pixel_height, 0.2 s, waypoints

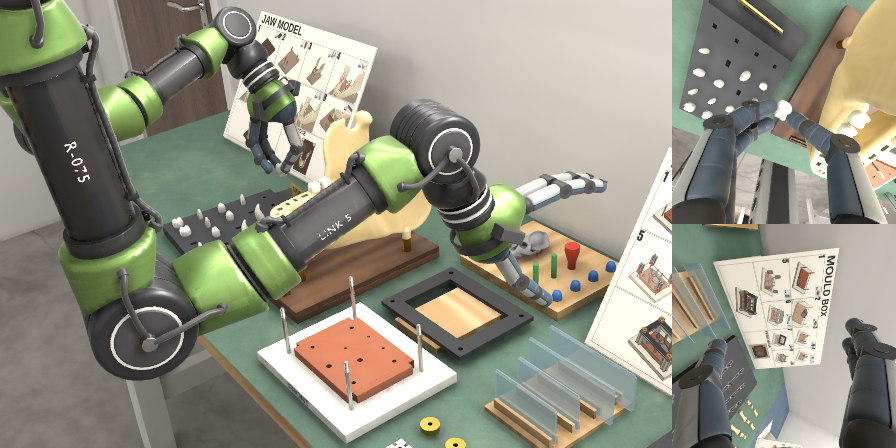R 216 548 883, 81 48 34, 41 -87 27, 126, tips 0 -75 146, 12 74 147, -12 74 147. L -161 651 1377, 0 100 1, 84 1 -55, 11, tips 0 11 144, 12 -15 146, -12 -18 146. Base. Camera 809, -5 49 87, 100 10 0

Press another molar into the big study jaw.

R564240261500499501500t500500500i500500500m500500500 L311158200499495499489t500492497i500510497m500500500 B500500500
